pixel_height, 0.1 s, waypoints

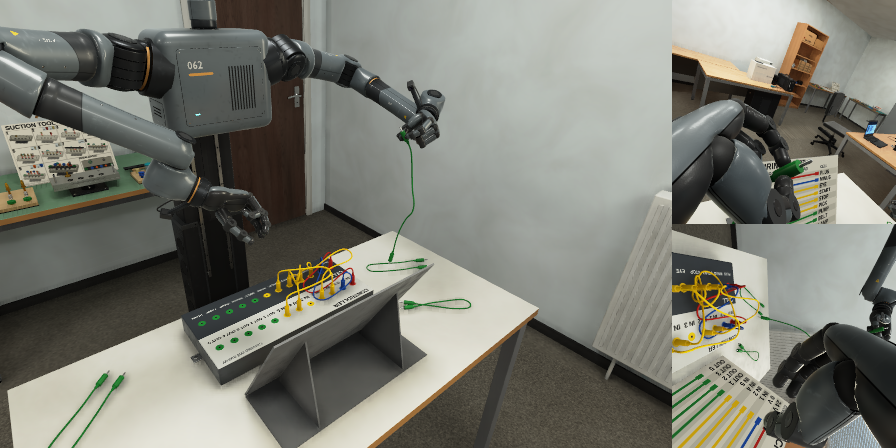R -174 444 789, 63 67 -38, 52 0 85, 25, tips 17 26 124, 25 67 125, 6 67 125, -13 40 67. L 185 292 1034, -73 47 -50, -47 17 86, 1, tips 18 -33 107, 25 -56 108, 6 -44 66, -13 -42 58. Base. Camera 763, 1 46 89, 100 -2 0

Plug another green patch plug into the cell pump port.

R254234318500500500501t500499500i500500500m500500499r500500500 L403140470500497500499t501496499i500504498m500500501r500501501 B500500499
